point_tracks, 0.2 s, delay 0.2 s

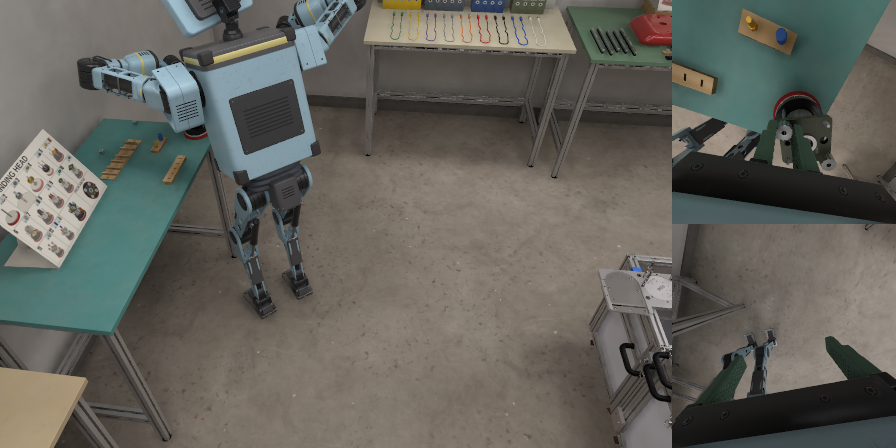R -211 -671 2304, 1 73 69, 84 -38 39, 110. L -630 -466 2168, 1 72 70, -1 -70 72, 21. Base. Camera 2107, -2 -72 -70
0: (285.4, 45.9, 2.221)
1: (274.5, 75.8, 2.278)
2: (300.0, 68.0, 2.329)
10: (177.8, 85.6, 2.084)
11: (185.2, 108.8, 2.182)
12: (183.3, 114.1, 2.153)
base: (0.000, 0.000, 0.000)

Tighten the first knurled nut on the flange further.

0: (285.3, 45.8, 2.221)
1: (274.4, 75.8, 2.278)
2: (300.0, 67.9, 2.329)
10: (177.7, 85.4, 2.083)
11: (185.4, 107.9, 2.185)
12: (182.8, 114.7, 2.148)
